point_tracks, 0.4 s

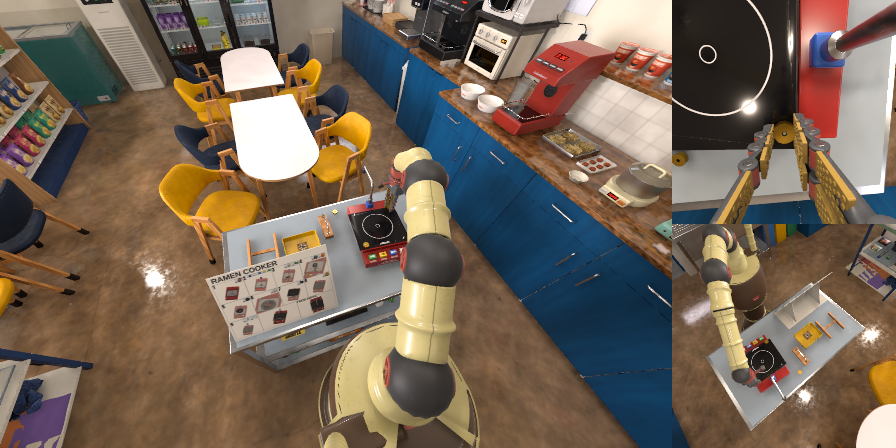R 274 -90 1208, 0 60 80, -26 -77 58, 24. Base. Head -19 53. Camera 1015, 0 -60 -80
0: (393.8, 188.3, 1.112)
1: (390.9, 208.4, 1.196)
2: (387.5, 202.1, 1.221)
base: (0.000, 0.000, 0.000)
head: (-0.332, 0.923)

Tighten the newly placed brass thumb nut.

0: (393.9, 188.3, 1.111)
1: (387.2, 207.4, 1.199)
2: (391.0, 203.3, 1.215)
